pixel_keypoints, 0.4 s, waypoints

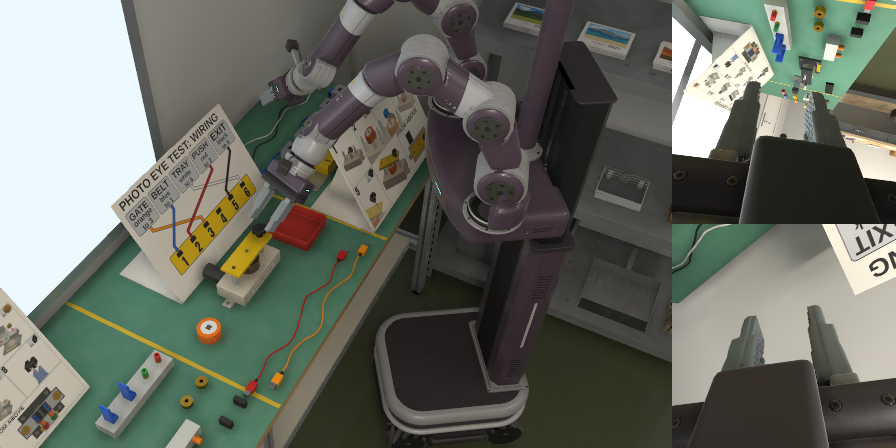R -158 -318 1866, -54 13 83, -77 32 -55, 40. L -154 -9 1582, -55 82 17, 74 57 -35, 40. Base. Camera 1456, 1 -68 -73

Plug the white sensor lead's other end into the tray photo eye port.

R460289500 L457422500 B473471367
